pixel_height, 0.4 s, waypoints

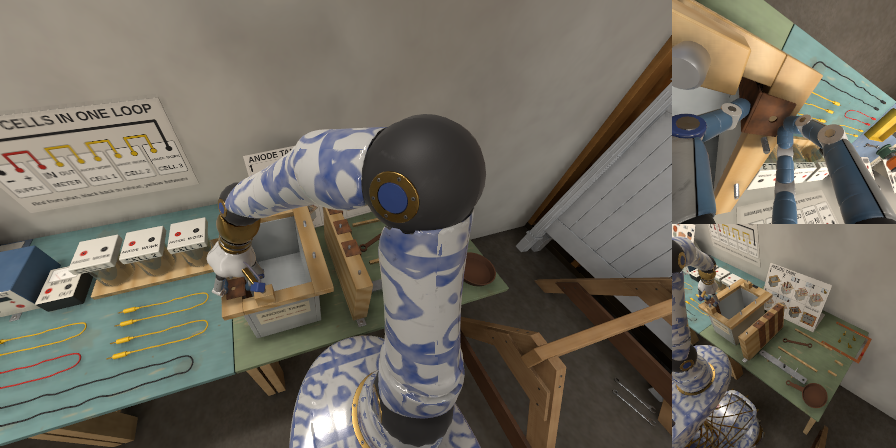R -247 553 310, -35 93 -9, -90 -37 -24, 25, tips 0 -47 146, 6 4 146, -5 5 147. Base. Camera 773, 0 74 67, 100 0 0

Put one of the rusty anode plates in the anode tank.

R226284225500500500498t500516497i483489488m518488487 B500500500
